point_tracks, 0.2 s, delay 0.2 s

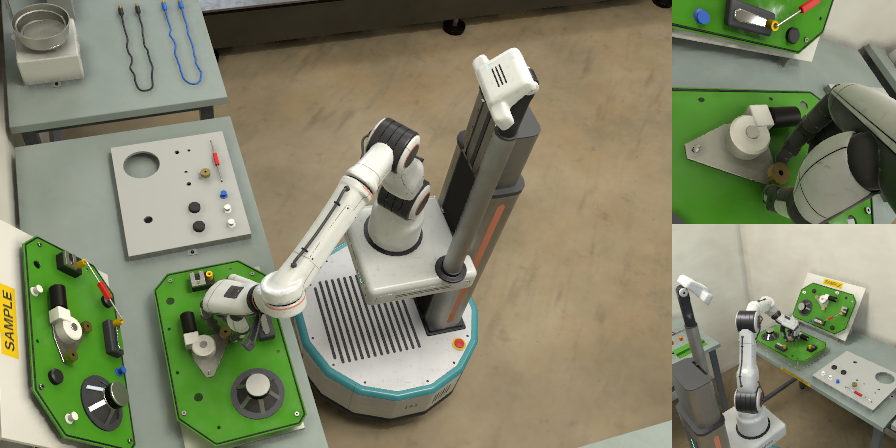R -259 251 1717, -10 59 80, -88 -43 21, 14, tips 21 41 177, 23 91 178, 9 64 99, -14 58 89, -30 58 79. Base. Camera 1601, 9 -59 -80
0: (223.3, 304.4, 1.621)
1: (230.9, 333.5, 1.713)
2: (218.4, 326.7, 1.721)
3: (0.021, 0.041, 0.177)
4: (0.023, 0.091, 0.178)
5: (0.009, 0.064, 0.099)
6: (-0.014, 0.058, 0.089)
7: (-0.030, 0.058, 0.079)
base: (0.000, 0.000, 0.000)

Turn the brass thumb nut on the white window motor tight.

0: (223.2, 304.3, 1.621)
1: (228.3, 332.0, 1.715)
2: (220.8, 328.0, 1.719)
3: (0.003, 0.051, 0.176)
4: (0.040, 0.081, 0.178)
5: (0.009, 0.064, 0.098)
